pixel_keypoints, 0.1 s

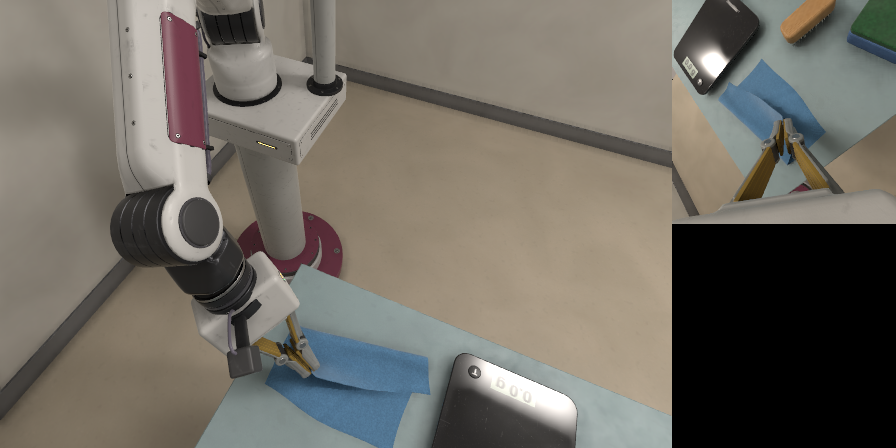R -43 189 507, 39 67 63, -80 59 -14, 3. Camera 1423, 0 -58 -82

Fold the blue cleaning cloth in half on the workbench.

R393644528457705498441721507
